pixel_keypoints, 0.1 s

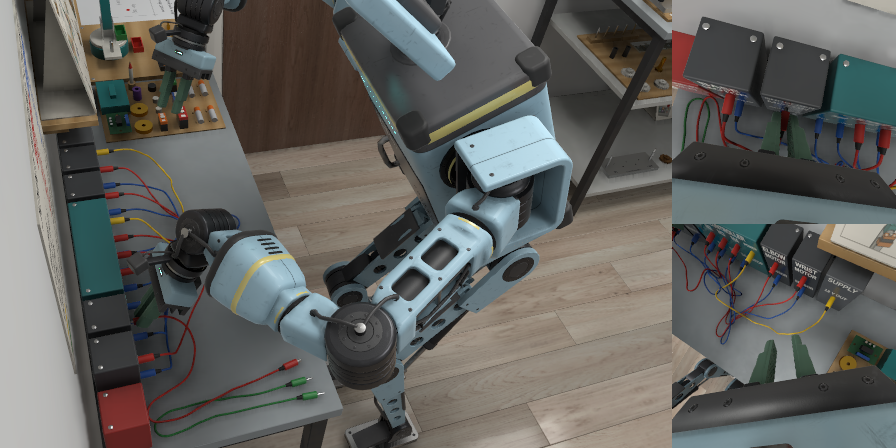R -330 -238 1451, -35 89 29, -87 -42 24, 23. L -321 154 1215, -58 69 44, -35 -70 63, 11. Base. Camera 1110, 13 -68 -72

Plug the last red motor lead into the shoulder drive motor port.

R351234500343327500326314500 L338567497302631494304645499 B500500500
